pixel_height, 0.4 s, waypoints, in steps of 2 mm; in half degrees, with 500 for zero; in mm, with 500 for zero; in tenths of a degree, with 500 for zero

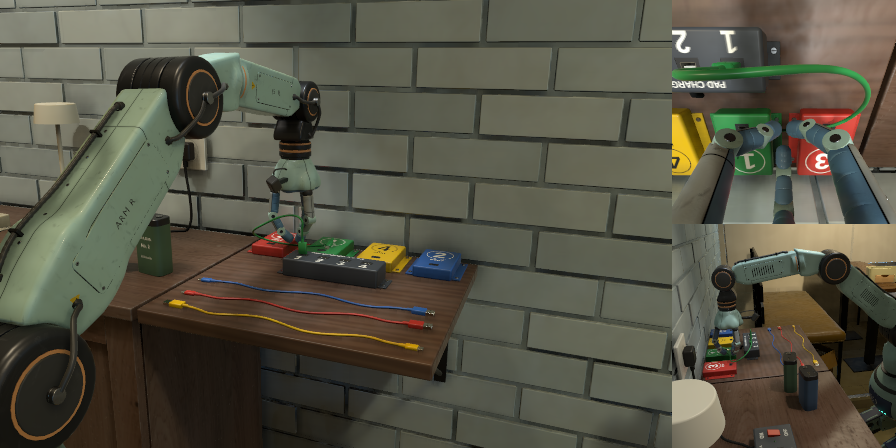R -74 311 1071, 0 100 0, -63 0 78, 16, tips 0 -12 147, 10 6 147, -21 12 146. Base. Camera 1159, 0 26 97, 100 -1 0

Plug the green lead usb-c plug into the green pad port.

R295243414500500500499t500500500i500501500m500500500
